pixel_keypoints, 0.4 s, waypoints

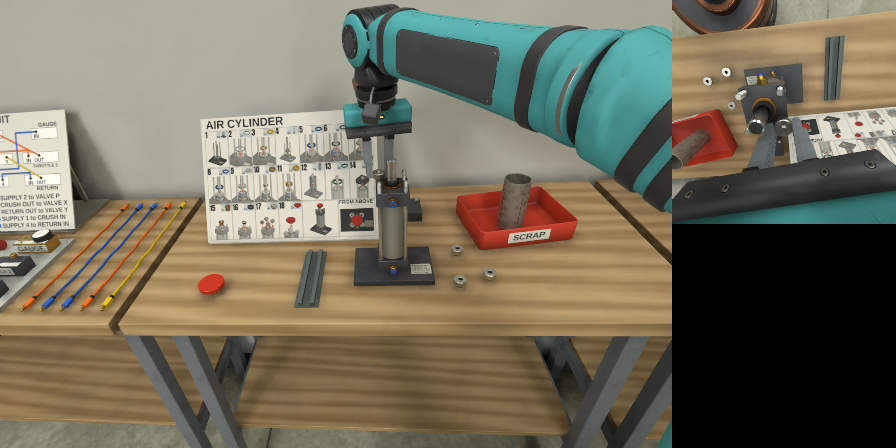R 79 -101 711, 9 83 55, -99 10 1, 23. Base. Camera 539, -9 -83 -56

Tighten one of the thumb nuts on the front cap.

R539321498557415498526419498 B500500500
